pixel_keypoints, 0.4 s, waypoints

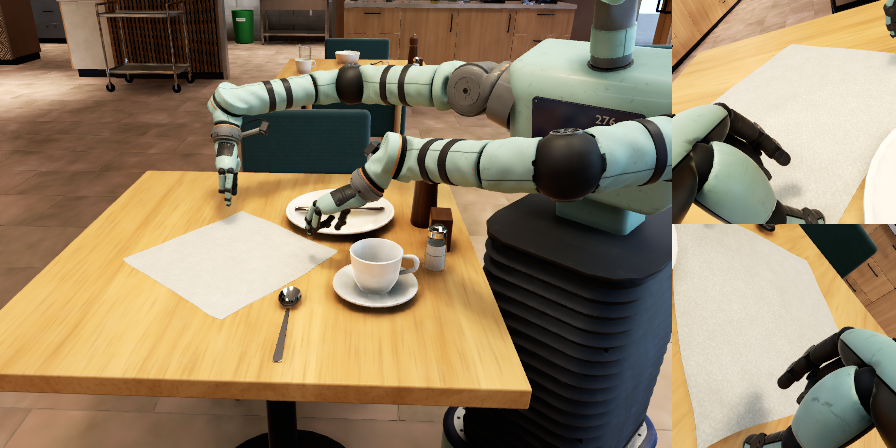R -225 -60 1149, -1 90 43, -4 43 -90, 28, tips 13 11 104, 13 67 105, 6 37 62. L -21 8 1002, -19 64 74, 91 -17 38, 27, tips 13 -12 105, 12 -67 106, 5 -37 63. Camera 492, 0 -90 -43

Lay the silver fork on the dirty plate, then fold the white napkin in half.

R400403512405474514401489509t500500500m500500500 L496470517494532513474539514t500500500m500500500
